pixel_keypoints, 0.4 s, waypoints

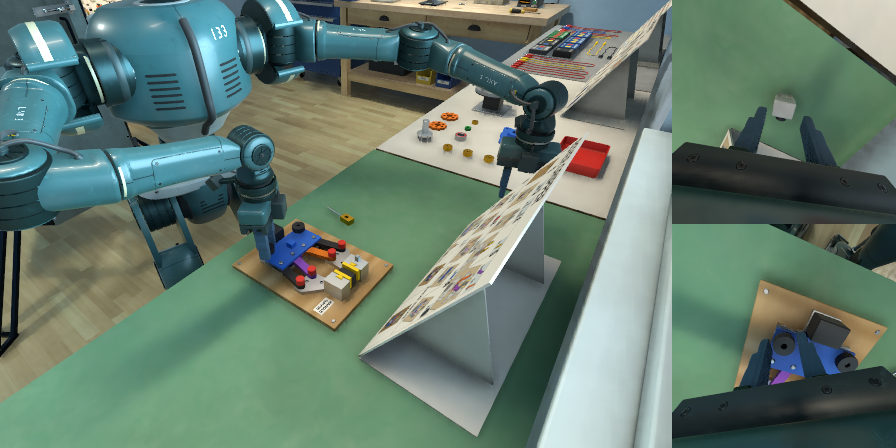R -133 43 738, 2 79 61, 9 -61 79, 33. L 396 -67 841, 2 79 61, 94 20 -29, 44. Base. Camera 1352, -2 -79 -61

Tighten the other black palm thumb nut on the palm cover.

R422454501434539513428525489 L693379499 B500500500
